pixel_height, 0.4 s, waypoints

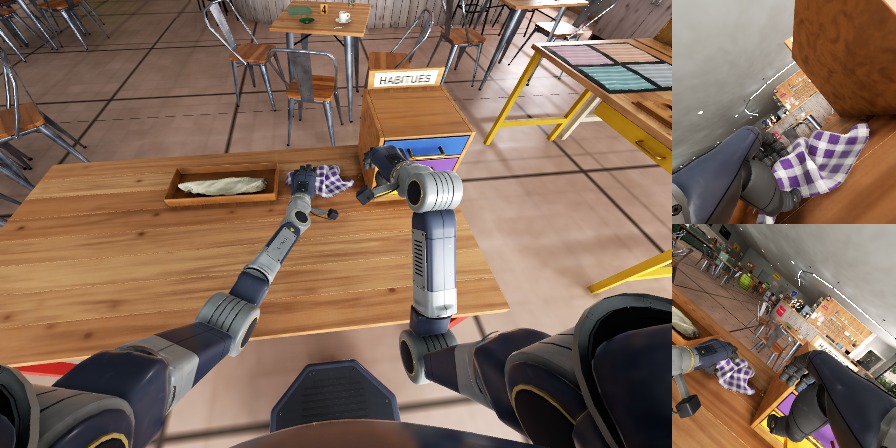R 92 440 459, -12 91 41, -25 -43 87, 49, tips 14 15 125, 21 78 125, 4 79 126, -13 80 122, -27 82 109. L -81 627 621, 5 72 69, -5 69 -72, 46, tips 15 -17 125, 21 -77 126, 4 -78 126, -13 -79 122, -28 -80 109. Base. Head -6 54. Camera 662, 0 81 58, 100 0 0

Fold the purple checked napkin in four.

R372176222500500500501t500500500i500499500m500500500r500499500l500500500 L312184030500500500485t500493500i500509500m500509500r500508500l500508500 B500500500
